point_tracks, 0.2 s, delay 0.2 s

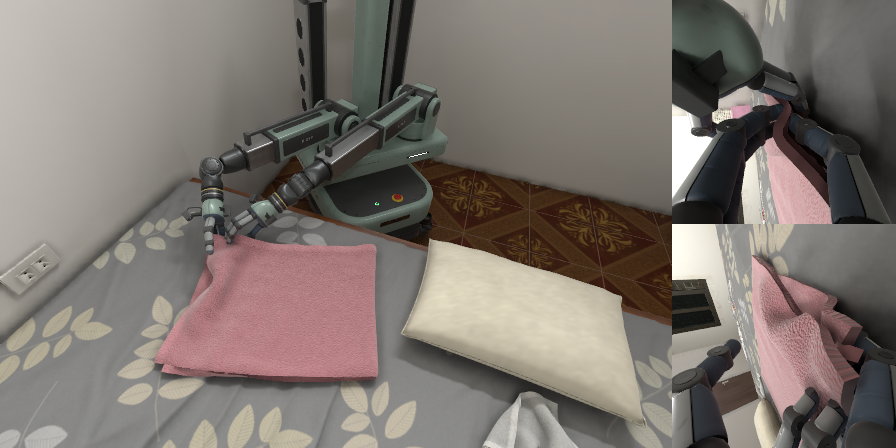R -322 79 895, 15 95 -26, -9 28 96, 96, tips 0 -57 145, 12 56 147, -12 57 146. L -293 42 946, -76 63 -14, 27 50 82, 1, tips 0 10 145, 12 -5 147, -12 -10 148. Camera 775, 1 -69 -73
0: (212.3, 210.0, 0.926)
1: (208.8, 247.9, 0.839)
2: (219.9, 256.3, 0.951)
3: (0.000, -0.057, 0.145)
4: (0.012, 0.056, 0.147)
5: (-0.012, 0.057, 0.146)
10: (265.1, 211.3, 0.963)
11: (233.3, 239.5, 0.955)
12: (229.5, 236.1, 0.938)
13: (0.000, 0.010, 0.145)
14: (0.012, -0.005, 0.147)
15: (-0.012, -0.010, 0.148)

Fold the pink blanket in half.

0: (212.2, 209.9, 0.925)
1: (208.8, 248.0, 0.840)
2: (219.8, 256.1, 0.949)
5: (-0.012, 0.054, 0.147)
10: (264.3, 210.1, 0.960)
11: (232.5, 238.5, 0.952)
12: (228.8, 235.2, 0.936)
13: (0.000, 0.012, 0.145)
14: (0.012, -0.011, 0.146)
15: (-0.012, -0.011, 0.146)
